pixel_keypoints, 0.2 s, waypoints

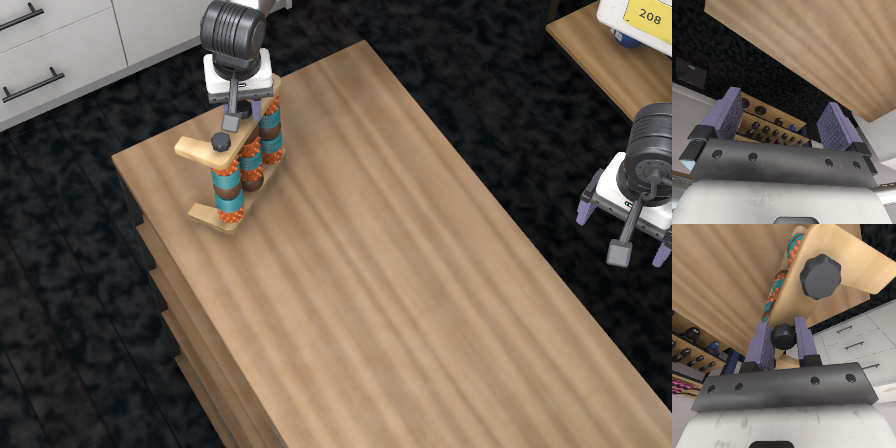R -142 -176 1641, 0 53 84, -99 12 -7, 28. L 359 7 1334, 0 53 85, -81 -49 31, 94. Camera 1516, 0 -53 -85

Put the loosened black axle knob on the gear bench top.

R400248500418321501396333498 L811425500
